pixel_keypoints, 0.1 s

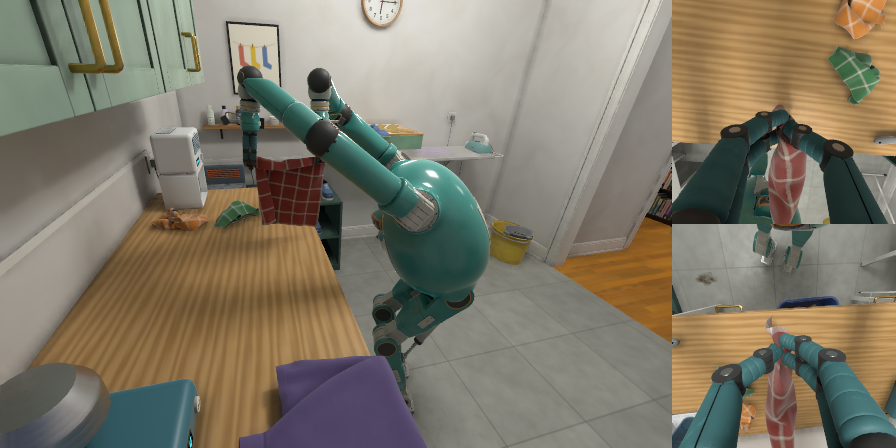R -52 -221 1014, -1 93 37, 26 36 -90, 0, tips 0 -9 146, 12 2 147, -12 3 148. L -274 -201 959, -12 91 39, -26 -41 88, 0, tips 0 6 146, 12 -3 147, -12 -5 147. Base. Camera 1433, 3 -90 -44

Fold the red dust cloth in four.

R482353524482407525483408525t500521489i500483491m500483491 L415356526413412525413414525t500480489i500516491m500515492 B500500500
